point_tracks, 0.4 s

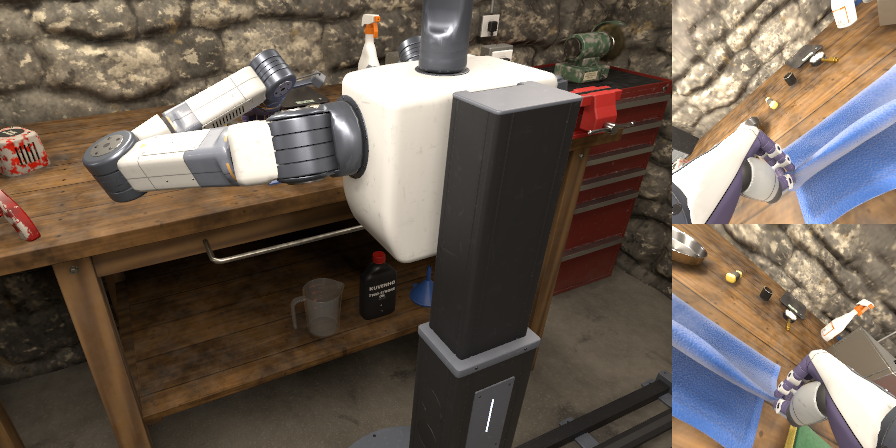R 113 -243 1219, -2 81 58, -38 -54 75, 0, tips 13 35 125, 19 49 125, 4 50 126, -12 47 122, -27 49 110. L -151 -184 1128, -2 82 58, 38 54 -75, 0, tips 15 -36 124, 21 -51 126, 4 -49 125, -12 -47 122, -27 -49 110. Base. Camera 1477, -2 -87 -50
0: (384.3, 77.9, 1.150)
1: (382.3, 127.1, 1.212)
2: (378.7, 123.9, 1.227)
3: (0.013, 0.035, 0.125)
4: (0.019, 0.049, 0.125)
5: (0.004, 0.050, 0.126)
6: (-0.012, 0.047, 0.122)
7: (-0.027, 0.049, 0.110)
10: (266.1, 92.4, 1.059)
11: (270.6, 144.8, 1.121)
12: (268.1, 141.2, 1.136)
13: (0.015, -0.036, 0.124)
14: (0.021, -0.051, 0.126)
15: (0.004, -0.049, 0.125)
16: (-0.012, -0.047, 0.122)
17: (-0.027, -0.049, 0.110)
base: (0.000, 0.000, 0.000)

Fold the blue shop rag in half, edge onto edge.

0: (385.1, 83.0, 1.137)
1: (382.4, 131.9, 1.202)
2: (378.7, 128.4, 1.217)
3: (0.017, 0.058, 0.116)
4: (0.019, 0.037, 0.120)
5: (0.005, 0.044, 0.122)
7: (-0.028, 0.049, 0.110)
10: (264.4, 97.3, 1.053)
11: (268.3, 148.6, 1.120)
12: (266.0, 144.5, 1.134)
13: (0.018, -0.057, 0.117)
14: (0.020, -0.039, 0.120)
15: (0.005, -0.044, 0.122)
